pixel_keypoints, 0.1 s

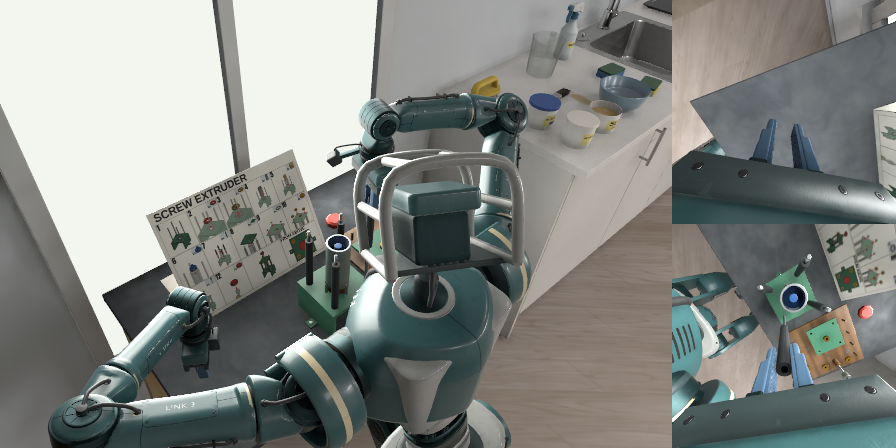R 75 -40 1141, -2 73 68, -43 -62 66, 17. L -281 303 1146, -2 73 69, -13 -68 72, 22. Base. Camera 1090, 2 -73 -68

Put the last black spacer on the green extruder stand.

R537418518535489522531480512 L359661500 B500500500
